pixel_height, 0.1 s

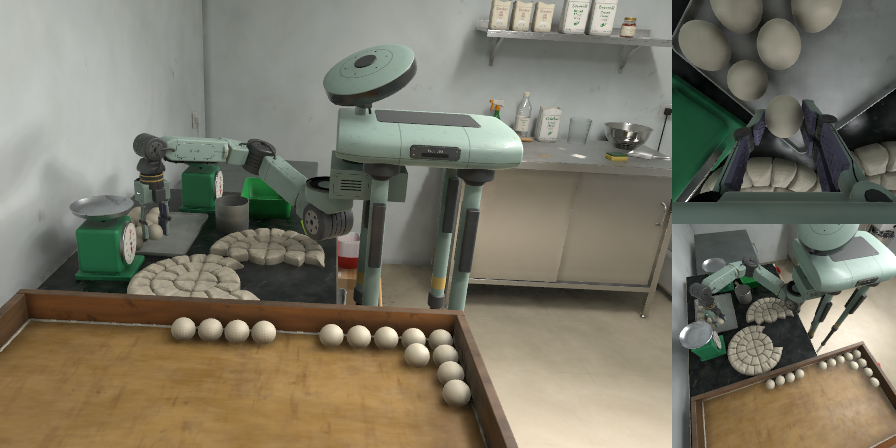R -490 653 1554, 0 100 0, 71 0 70, 44. Base. Camera 717, 2 36 93, 100 -6 0

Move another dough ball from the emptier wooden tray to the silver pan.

R153236043500500500499
